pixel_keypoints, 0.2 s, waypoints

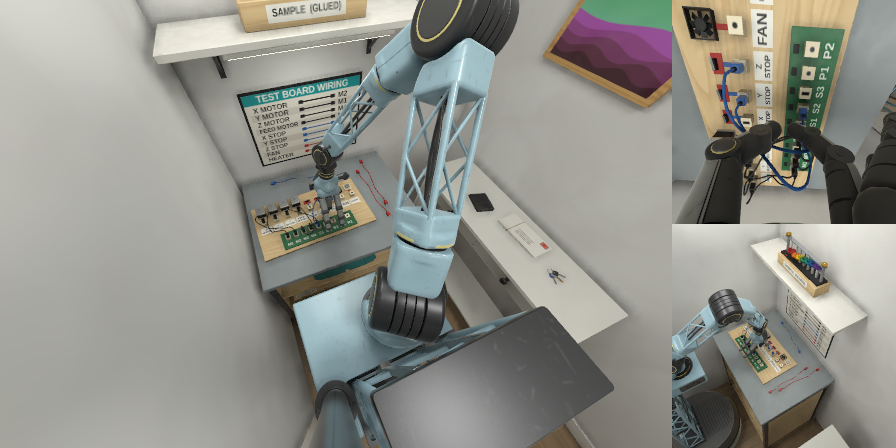R -54 -83 974, -9 57 82, 40 77 -49, 6, tips 0 -16 176, 30 125 157, 0 14 178, -30 124 157. Base. Camera 900, 0 -54 -84

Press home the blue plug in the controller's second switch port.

R495441505489466504492476496t500491500i500500500m500508500r500500500 B500500500
